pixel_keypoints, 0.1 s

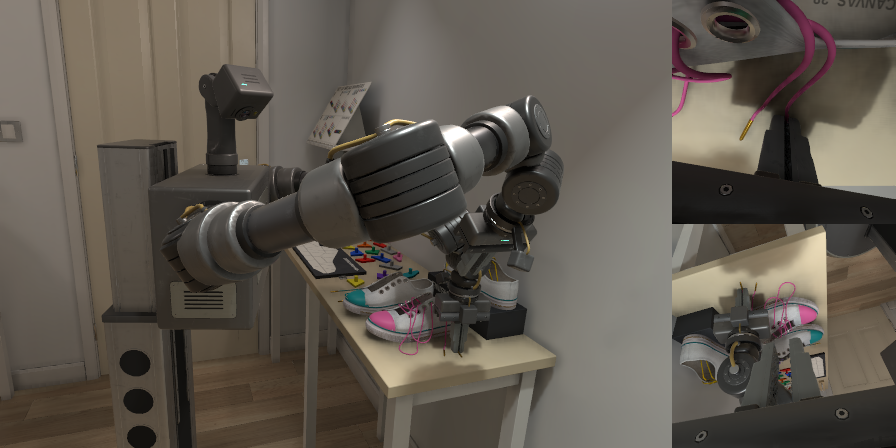R 232 75 740, -19 65 74, -96 3 -28, 12. L 274 276 962, -3 97 25, 99 1 10, 2. Base. Camera 507, 4 -97 -25

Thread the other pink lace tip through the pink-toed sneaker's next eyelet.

R664496500 L626600497623674497617674497 B500500500
